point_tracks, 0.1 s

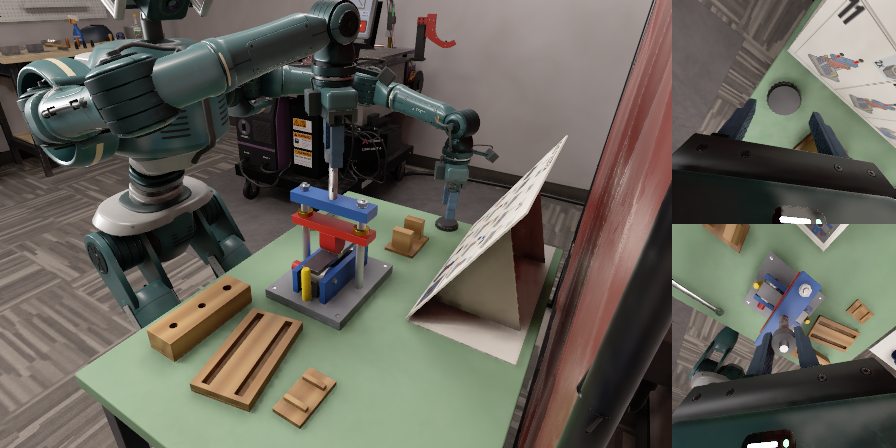R -4 -115 719, -1 87 49, 26 47 -84, 29. L 280 -42 1041, -1 88 48, -14 48 -87, 75. Base. Camera 522, 1 -87 -49
0: (332.9, 83.7, 0.660)
1: (328.9, 151.3, 0.739)
2: (336.3, 161.0, 0.698)
10: (455.0, 160.3, 0.984)
11: (449.5, 214.7, 1.000)
12: (445.9, 197.9, 1.082)
base: (0.000, 0.000, 0.000)

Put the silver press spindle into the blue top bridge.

0: (332.8, 85.1, 0.660)
1: (330.9, 155.3, 0.727)
2: (334.0, 159.4, 0.710)
10: (454.9, 160.2, 0.984)
11: (449.5, 214.7, 1.000)
12: (445.9, 197.9, 1.082)
